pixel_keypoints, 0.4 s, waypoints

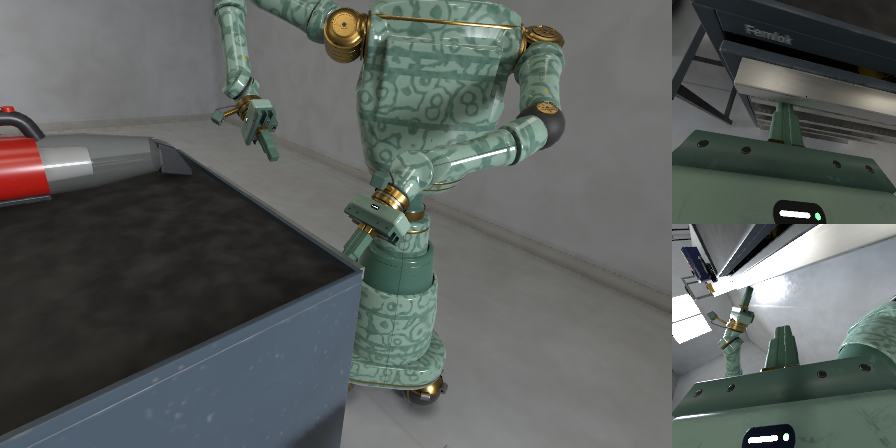R -148 -161 825, 43 86 -27, -44 46 77, 0. L 16 65 625, -61 78 -15, -65 -38 65, 0. Camera 1241, 8 -89 -45

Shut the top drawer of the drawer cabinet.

R418337500 L541479487495552484505562478
